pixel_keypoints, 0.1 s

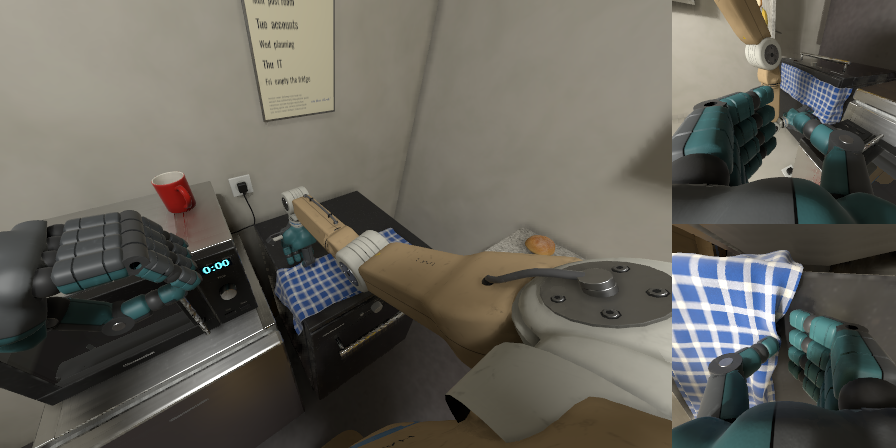R -126 130 876, -1 77 64, -54 -54 64, 14, tips 0 -21 180, 43 18 183, 14 18 183, -14 18 183, -43 18 183. L -236 75 325, 68 7 73, -39 88 27, 26, tips 0 27 180, 43 -24 183, 14 -24 183, -14 -24 183, -43 -24 183. Head -31 39. Camera 690, 0 -77 -63

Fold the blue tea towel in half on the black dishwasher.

R463513497468554493463542502t500497500i500503500m500503500r500503500l500503500 L195593500331598502337555498t500500500m500499500r500500500 E500500
